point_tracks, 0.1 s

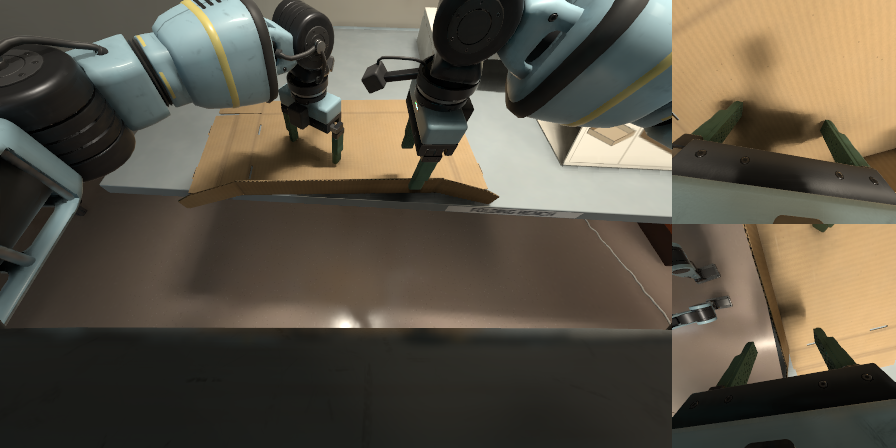R 130 -107 406, 0 45 89, -1 -89 45, 80. L -48 -174 530, 0 49 87, 82 50 -29, 110. Base. Head 0 60. Camera 388, 0 -50 -87
0: (438.5, 95.2, 0.299)
1: (416.0, 184.4, 0.384)
2: (407.2, 139.0, 0.429)
10: (308.1, 92.6, 0.425)
11: (337.4, 157.1, 0.511)
12: (291.4, 133.4, 0.548)
base: (0.000, 0.000, 0.000)
head: (0.002, 1.052)

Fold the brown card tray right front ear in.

0: (438.2, 95.1, 0.300)
1: (415.8, 184.1, 0.385)
2: (407.0, 138.9, 0.429)
10: (308.6, 96.8, 0.432)
11: (337.5, 160.0, 0.517)
12: (291.9, 136.2, 0.555)
